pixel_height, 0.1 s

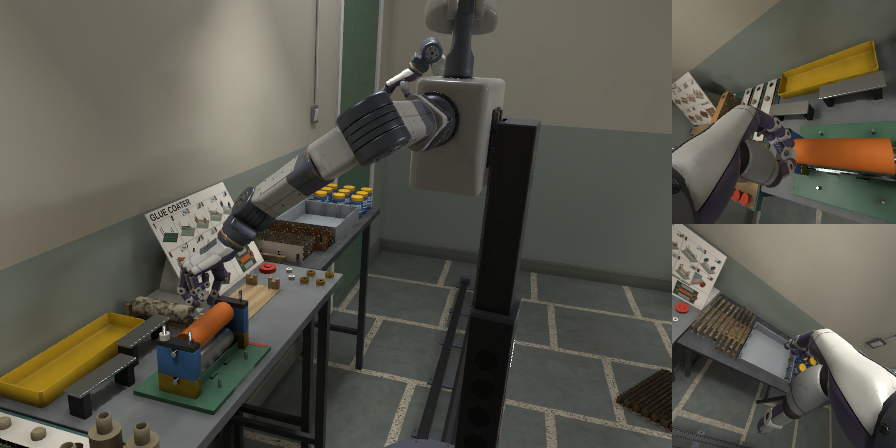R 209 185 1913, 0 100 0, -91 0 40, 96, tips 15 -12 123, 21 106 124, 4 106 125, -13 107 122, -28 104 102. L -256 501 1036, -1 100 -1, 97 1 23, 12, tips 15 -33 124, 24 -60 125, 6 -60 125, -10 -43 57, -22 -41 52. Base. Camera 701, 1 30 95, 100 -4 0

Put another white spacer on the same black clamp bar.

R394108515 L194305202500500500488t501494499i499502500m500503499r499500499l500500499 B500500500
